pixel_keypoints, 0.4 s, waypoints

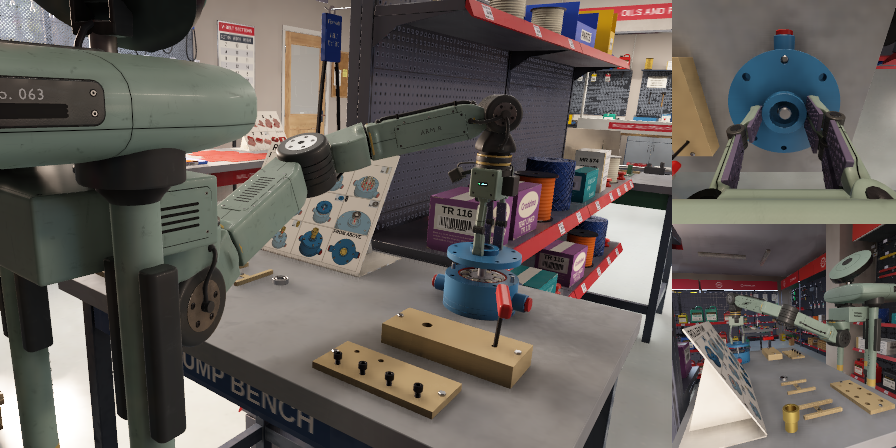R 289 37 1016, -3 97 24, 61 -17 77, 53. Base. Camera 399, 3 -97 -24

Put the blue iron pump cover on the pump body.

R652442501640538504653527497 B500500500
